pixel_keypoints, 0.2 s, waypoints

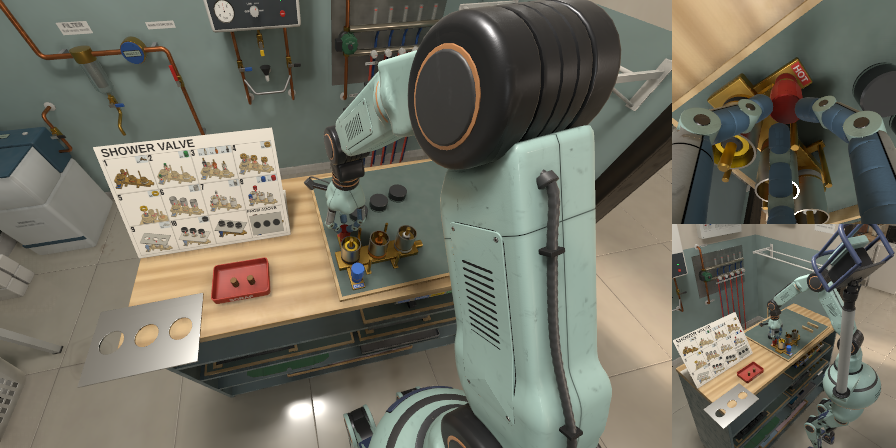R 22 1 730, 0 63 78, 77 -50 40, 19, tips 0 -19 148, 14 11 148, -15 4 148. Base. Head -17 52. Camera 669, 0 -62 -78

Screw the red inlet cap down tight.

R508449498498508492517490505t500490498i511505498m490510499 B500500500
